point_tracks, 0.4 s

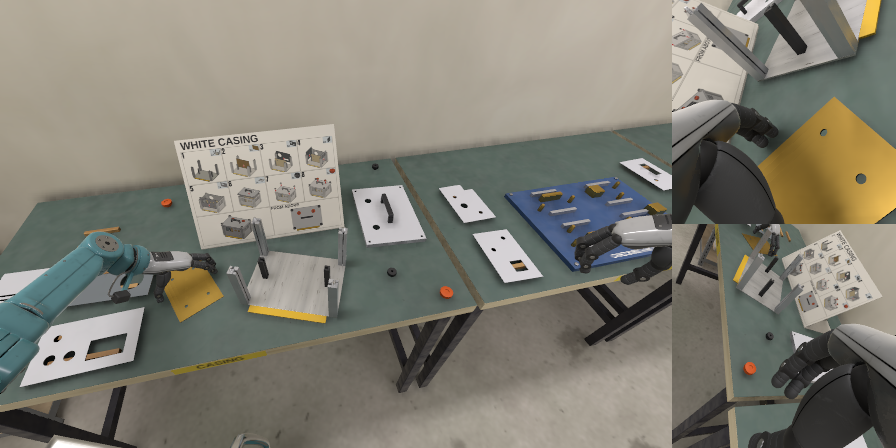R 457 78 503, 0 69 73, -88 -34 33, 45, tips 15 17 125, 24 76 125, 6 77 125. L -378 154 765, 0 69 72, -77 46 -43, 96, tips 16 22 118, 21 -115 119, 4 -116 120. Base. Head 8 46. Camera 1524, 0 -69 -72
0: (663.1, 219.8, 0.416)
1: (629.7, 277.2, 0.493)
2: (584.4, 262.0, 0.514)
3: (0.015, 0.017, 0.125)
4: (0.024, 0.076, 0.125)
5: (0.006, 0.077, 0.125)
10: (168.4, 254.4, 0.678)
11: (164.2, 296.0, 0.740)
12: (209.1, 271.2, 0.791)
13: (0.016, 0.022, 0.118)
14: (0.021, -0.115, 0.119)
15: (0.004, -0.116, 0.120)
base: (0.000, 0.000, 0.000)
head: (0.142, 0.810)

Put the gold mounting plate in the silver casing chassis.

0: (663.2, 219.8, 0.416)
1: (629.6, 277.1, 0.493)
2: (584.6, 262.0, 0.514)
10: (170.3, 256.9, 0.685)
11: (165.9, 297.8, 0.747)
12: (210.3, 273.1, 0.797)
13: (0.016, 0.022, 0.117)
15: (0.004, -0.116, 0.119)
